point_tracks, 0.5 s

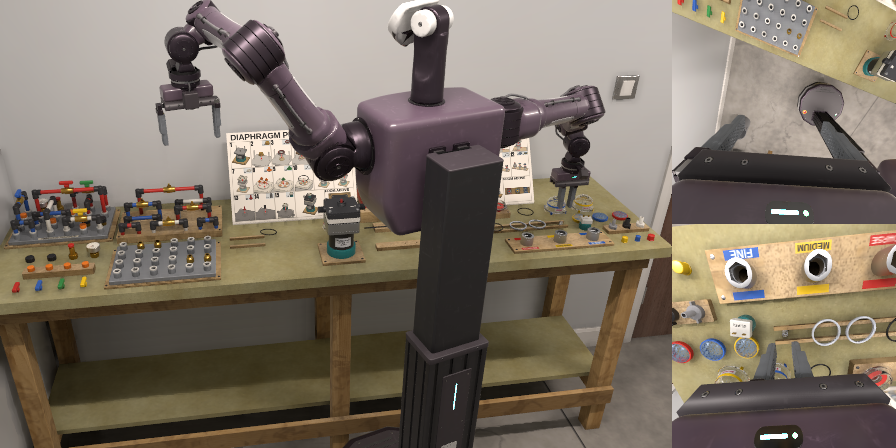R 742 -66 2147, 0 87 48, -99 8 -14, 21. L -335 -205 1533, 0 88 48, 91 -20 36, 110. Base. Camera 1064, 0 -87 -49
0: (570.5, 168.8, 2.089)
1: (569.9, 202.3, 2.150)
2: (557.9, 203.2, 2.144)
10: (185.0, 83.9, 1.475)
11: (217.8, 130.4, 1.557)
12: (162.2, 138.7, 1.510)
base: (0.000, 0.000, 0.000)

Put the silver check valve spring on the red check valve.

0: (567.4, 178.4, 2.108)
1: (567.0, 211.3, 2.169)
2: (555.1, 212.2, 2.163)
10: (185.0, 83.8, 1.475)
11: (217.9, 130.4, 1.557)
12: (162.3, 138.7, 1.510)
